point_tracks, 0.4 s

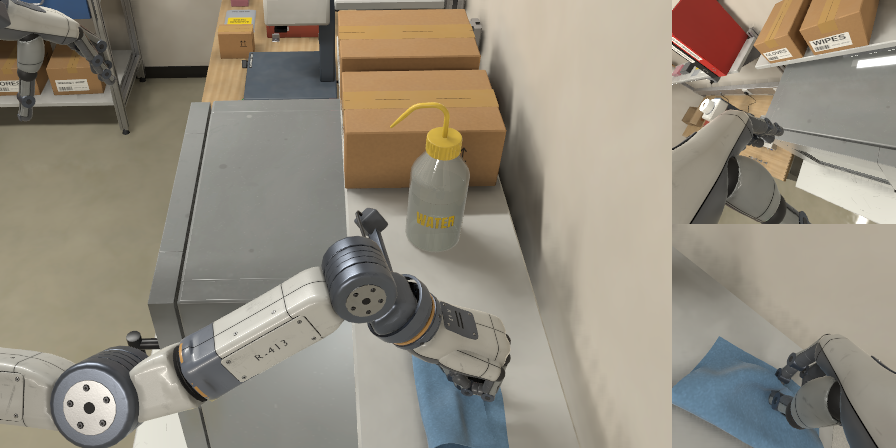R 140 170 778, 9 73 68, 99 -10 -2, 0, tips 19 43 123, 23 55 124, 6 36 72, -9 33 67, -20 33 63. L -343 -168 916, 0 73 68, -69 50 -53, 96, tips 15 12 123, 21 -106 124, 4 -106 125, -13 -107 122, -28 -104 102. Camera 2124, 0 -73 -68
0: (468.4, 307.9, 0.696)
1: (454.9, 380.5, 0.778)
2: (473.3, 378.7, 0.778)
3: (0.019, 0.043, 0.123)
4: (0.023, 0.055, 0.124)
5: (0.006, 0.036, 0.072)
6: (-0.009, 0.033, 0.067)
7: (-0.020, 0.033, 0.063)
10: (39.3, 3.4, 0.834)
11: (24.3, 110.5, 0.886)
12: (105.0, 74.2, 0.947)
13: (0.015, 0.012, 0.123)
14: (0.021, -0.106, 0.124)
15: (0.004, -0.106, 0.125)
16: (-0.013, -0.107, 0.122)
17: (-0.028, -0.104, 0.102)

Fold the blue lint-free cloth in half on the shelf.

0: (477.6, 310.0, 0.699)
1: (468.6, 382.2, 0.781)
2: (487.0, 379.8, 0.780)
3: (0.021, 0.051, 0.120)
4: (0.021, 0.048, 0.122)
5: (0.006, 0.035, 0.073)
7: (-0.019, 0.034, 0.063)
10: (39.2, 3.4, 0.834)
11: (24.2, 110.5, 0.885)
12: (104.9, 74.2, 0.947)
